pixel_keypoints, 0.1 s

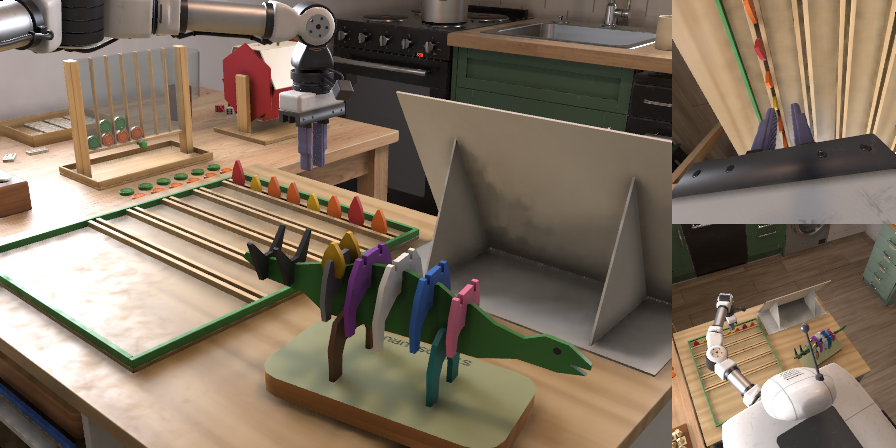R -39 -106 1274, 0 93 36, -65 27 -71, 21. Base. Camera 487, 0 -93 -37

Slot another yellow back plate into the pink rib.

R474319526482417526467425526 B500500500
